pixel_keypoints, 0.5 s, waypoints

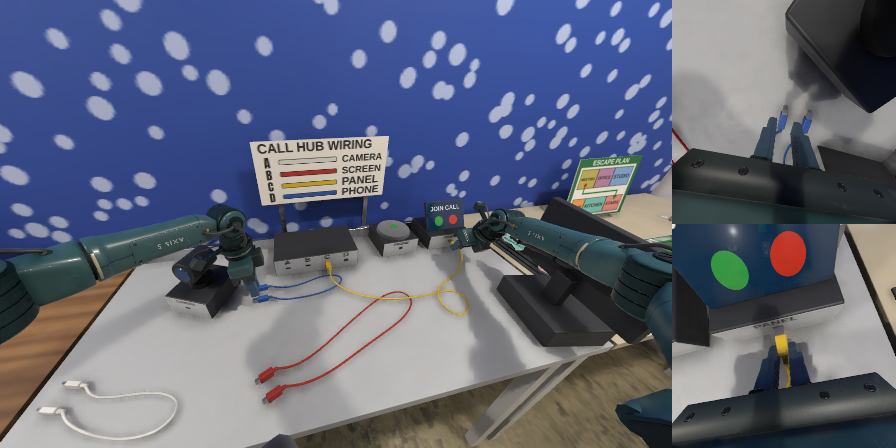R 413 76 764, -12 40 91, 98 -11 18, 14. L -212 166 583, 9 83 55, -29 -51 81, 21. Base. Camera 504, 0 -85 -53

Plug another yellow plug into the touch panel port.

R643512507616531508620530504 L403541500
